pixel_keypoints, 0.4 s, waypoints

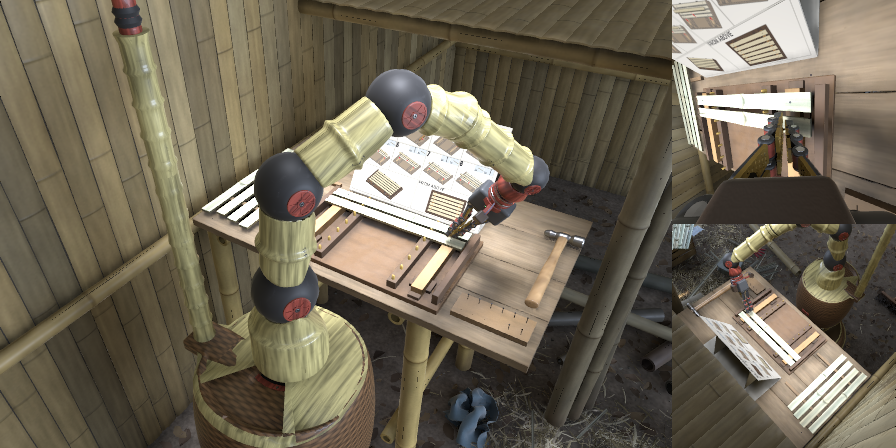R 307 16 1370, -38 44 81, 71 70 -4, 2. Base. Camera 1713, -2 -80 -61

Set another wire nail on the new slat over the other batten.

R646486506614512505618518506 B500500500
